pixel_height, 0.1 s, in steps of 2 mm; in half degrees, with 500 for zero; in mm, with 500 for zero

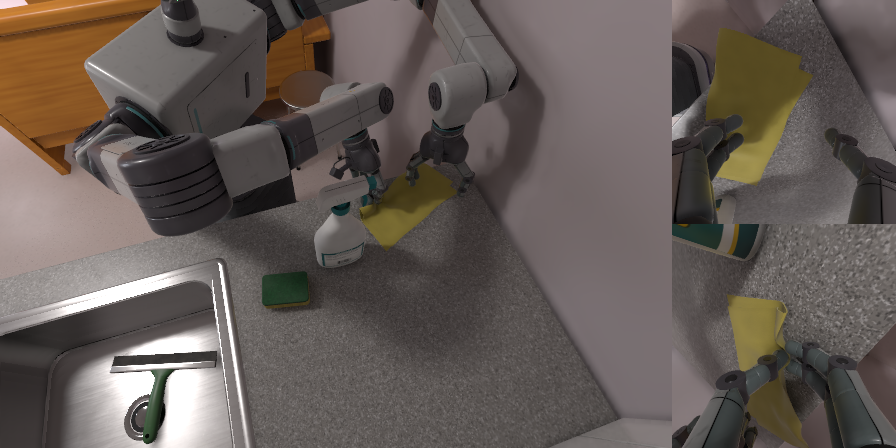R 90 666 425, 33 87 -37, -58 50 64, 0, tips 0 -4 146, 12 9 147, -12 8 146. L 223 617 429, 12 99 -12, 87 -16 -46, 90, tips 0 54 145, 12 -53 146, -12 -53 147. Camera 1602, -1 88 47, 100 1 0

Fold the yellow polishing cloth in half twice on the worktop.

R375197468t500513493i500490496m500491496 L436185491500481504501t500499500i500500500m500500500
